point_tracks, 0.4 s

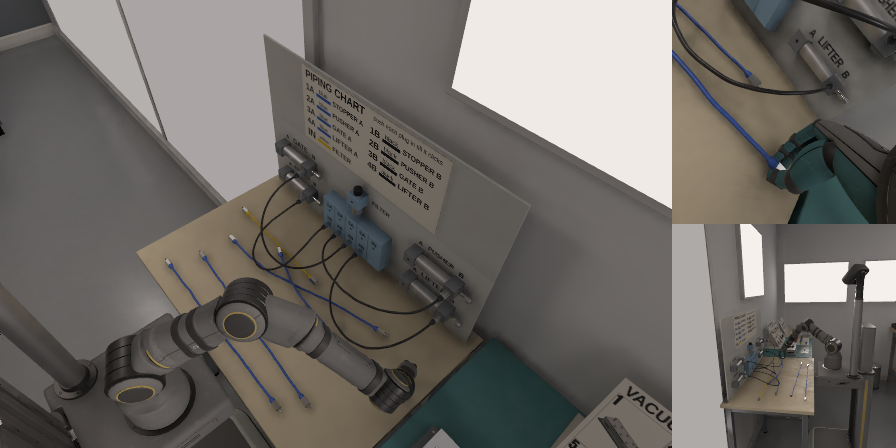R 149 375 1061, -3 68 73, 62 -57 55, 10, tips 12 26 104, 17 48 105, 3 49 105. Base. Camera 1058, 1 -66 -75
0: (406.6, 361.0, 0.973)
1: (395.7, 389.5, 1.053)
2: (402.6, 379.8, 1.070)
3: (0.012, 0.026, 0.104)
4: (0.017, 0.048, 0.105)
5: (0.003, 0.049, 0.105)
base: (0.000, 0.000, 0.000)

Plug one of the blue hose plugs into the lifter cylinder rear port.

0: (406.8, 360.0, 0.969)
1: (397.0, 387.2, 1.052)
2: (401.7, 380.6, 1.063)
3: (0.013, 0.037, 0.101)
4: (0.017, 0.041, 0.103)
5: (0.003, 0.047, 0.104)
